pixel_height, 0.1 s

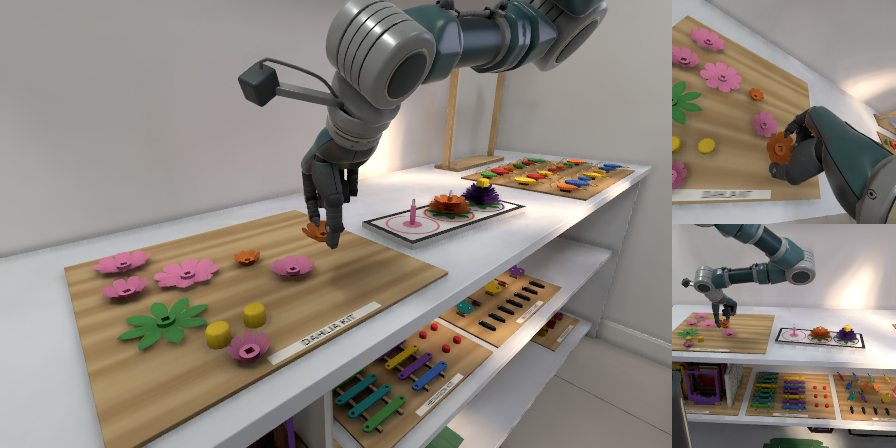R -18 161 418, -2 100 -1, -37 1 93, 27, tips 15 18 125, 15 76 125, 6 44 69, -10 41 61, -22 40 55. Base. Camera 261, -1 35 94, 100 2 0

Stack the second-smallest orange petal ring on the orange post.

R346218100500503500485t500504500i500496499m500500500r500500500l501501500 B500500500
